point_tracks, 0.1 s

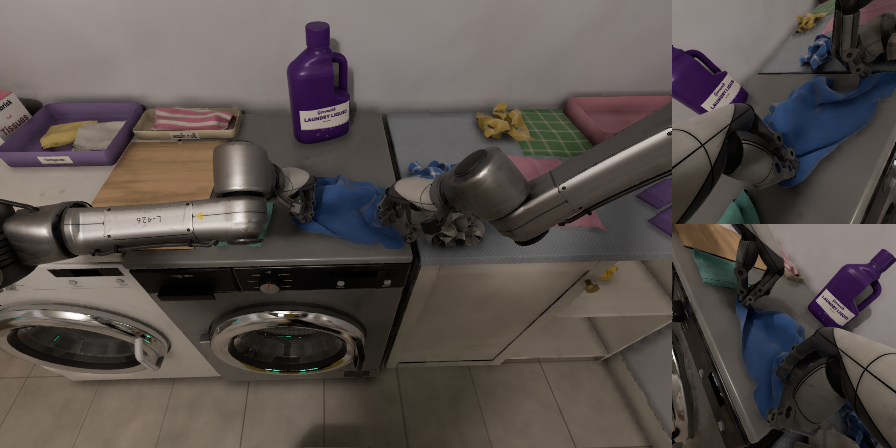R 124 9 648, -2 63 78, -57 -65 51, 38, tips 14 24 134, 25 79 135, 7 78 135, -11 78 132. L -69 -16 683, 2 64 77, -44 70 -57, 0, tips 18 -47 135, 27 -53 135, 7 -51 136, -11 -52 132. Base. Head 0 49. Camera 552, 0 -66 -75
0: (409.5, 183.7, 0.555)
1: (407.4, 237.1, 0.633)
2: (388.0, 218.0, 0.663)
3: (0.014, 0.024, 0.134)
4: (0.025, 0.079, 0.135)
5: (0.007, 0.078, 0.135)
6: (-0.011, 0.078, 0.132)
10: (295.5, 172.2, 0.591)
11: (299.6, 218.8, 0.677)
12: (304.3, 212.3, 0.689)
13: (0.018, -0.047, 0.135)
14: (0.027, -0.053, 0.135)
15: (0.007, -0.051, 0.136)
16: (-0.011, -0.052, 0.132)
base: (0.000, 0.000, 0.000)
head: (0.000, 0.851)

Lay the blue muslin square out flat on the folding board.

0: (408.4, 192.3, 0.562)
1: (405.3, 243.5, 0.641)
2: (389.9, 225.3, 0.669)
3: (0.014, 0.028, 0.134)
4: (0.025, 0.078, 0.135)
5: (0.007, 0.077, 0.135)
6: (-0.011, 0.077, 0.132)
10: (295.5, 172.1, 0.591)
11: (299.6, 218.7, 0.677)
12: (304.4, 212.2, 0.689)
13: (0.020, -0.067, 0.126)
14: (0.022, -0.041, 0.130)
15: (0.006, -0.045, 0.132)
